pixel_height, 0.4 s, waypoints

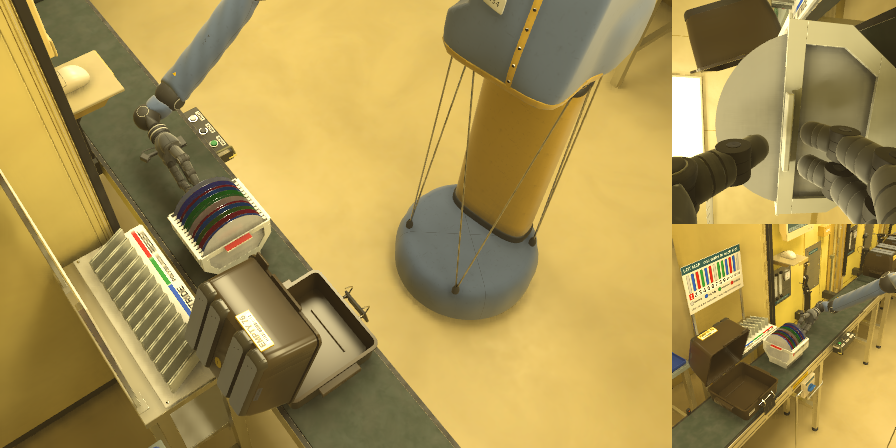R -366 1665 1223, 59 12 -80, -7 99 9, 24, tips 0 -24 176, 15 22 178, -15 23 178. Base. Camera 1811, 1 84 55, 100 -2 0

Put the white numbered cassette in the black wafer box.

R199192135490501493501t500500500i500500500m500500500 B500500500
